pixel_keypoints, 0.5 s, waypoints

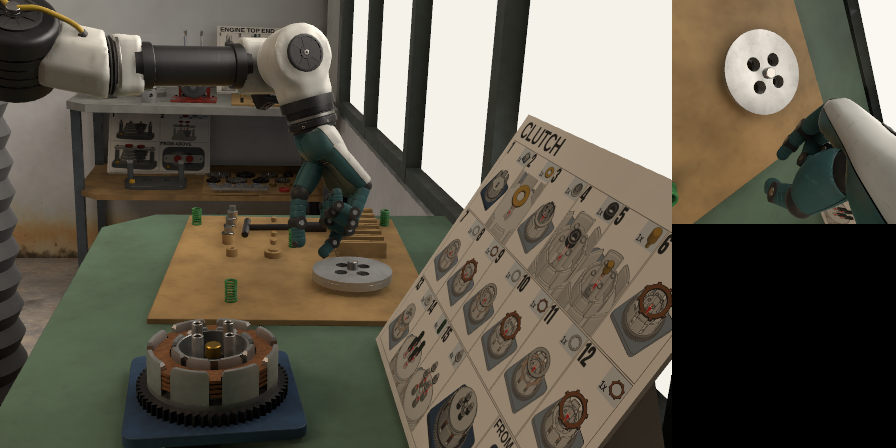R -27 22 953, -28 94 -19, 81 34 48, 11, tips 15 28 124, 15 64 125, 6 44 75, -10 40 66, -21 39 60. Base. Camera 1175, 4 -96 -28

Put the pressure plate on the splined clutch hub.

R521373524496508577523512563t500500501i500502500m500500501r500500500l500500501 B500500500
